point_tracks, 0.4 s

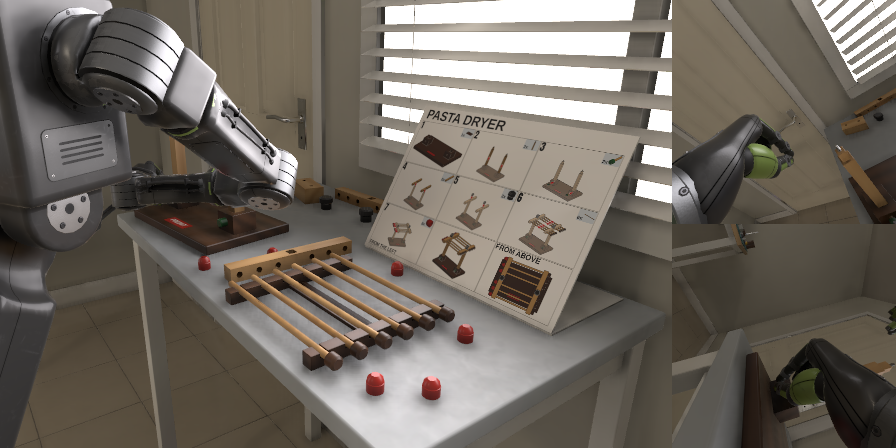R -404 -57 1249, 26 34 90, -59 -69 43, 0, tips 15 40 125, 17 52 126, 7 43 75, -10 40 66, -21 39 59. L -428 -356 1227, 30 76 57, -66 60 -46, 0, tips 16 -44 124, 21 -52 126, 6 -45 63, -10 -43 56, -22 -42 51. Base. Camera 401, 0 -95 -33
0: (123.3, 175.3, 1.141)
1: (157.7, 200.6, 1.245)
2: (153.8, 194.7, 1.254)
3: (0.015, 0.040, 0.125)
4: (0.017, 0.052, 0.126)
5: (0.007, 0.043, 0.075)
6: (-0.010, 0.040, 0.066)
7: (-0.021, 0.039, 0.059)
10: (113.4, 8.8, 1.158)
11: (138.3, 64.3, 1.222)
12: (145.7, 60.0, 1.231)
13: (0.016, -0.044, 0.124)
14: (0.021, -0.052, 0.126)
15: (0.006, -0.045, 0.063)
16: (-0.010, -0.043, 0.056)
17: (-0.022, -0.042, 0.051)
base: (0.000, 0.000, 0.000)

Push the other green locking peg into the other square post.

0: (126.9, 174.9, 1.146)
1: (160.9, 200.1, 1.250)
2: (156.9, 194.2, 1.259)
3: (0.017, 0.058, 0.118)
4: (0.020, 0.033, 0.118)
5: (0.007, 0.043, 0.070)
6: (-0.010, 0.040, 0.062)
7: (-0.020, 0.039, 0.056)
10: (113.5, 8.9, 1.158)
11: (138.4, 64.3, 1.222)
12: (145.8, 60.1, 1.231)
13: (0.017, -0.061, 0.117)
14: (0.019, -0.036, 0.118)
15: (0.006, -0.044, 0.063)
17: (-0.021, -0.041, 0.051)
